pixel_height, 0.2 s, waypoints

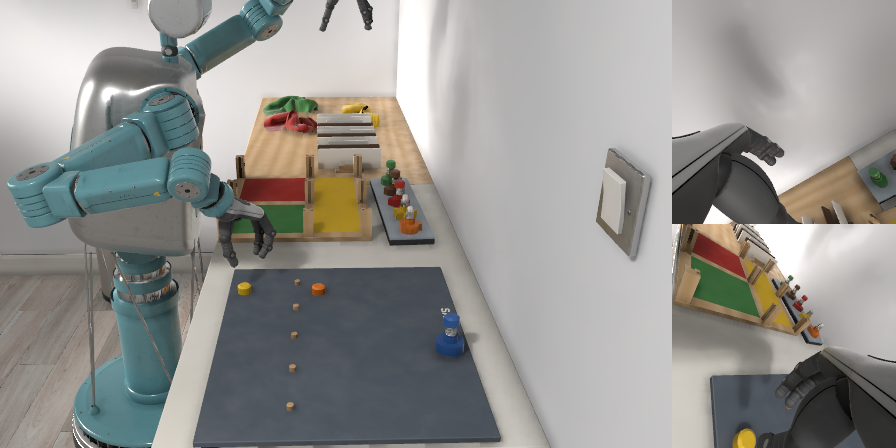R -168 567 1127, 3 100 3, 73 -4 68, 41, tips 15 19 124, 22 75 126, 4 75 125. L 24 239 1756, 0 100 0, -97 0 -25, 96, tips 15 12 123, 21 -106 124, 4 -106 125. Base. Camera 652, 0 41 91, 100 0 0

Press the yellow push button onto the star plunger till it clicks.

R241263070500500500501t500500500i500500500m500500500 L345025413500500500500 B500500500
